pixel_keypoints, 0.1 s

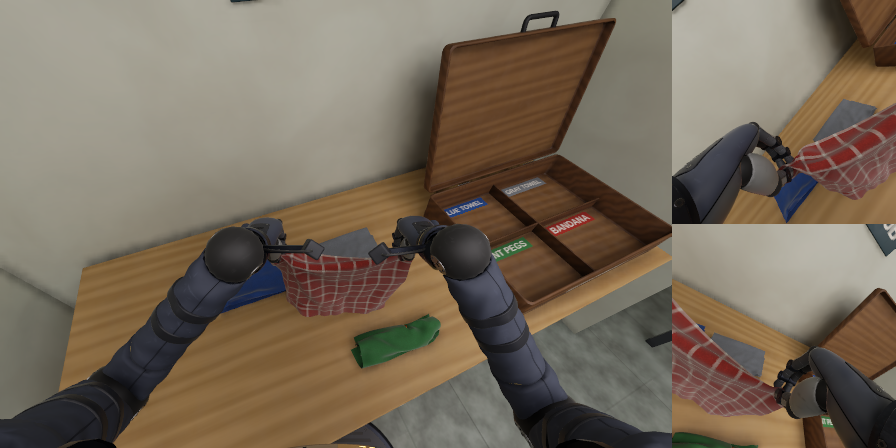R 140 63 583, -1 57 82, -8 -82 57, 0, tips 16 43 123, 23 55 125, 6 54 124, -10 43 56, -22 42 51. L -123 66 582, -1 57 82, 4 82 -57, 0, tips 14 -40 123, 23 -55 125, 7 -54 124, -11 -43 56, -22 -42 51. Base. Head 0 50. Camera 810, 0 -64 -77

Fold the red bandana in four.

R578494499565549500563537500t501508497i499496499m500497499r500500500l501500500 L430496499441551500442538499t502492497i499505498m500504498r500500500l500500500 B500500438 E500501
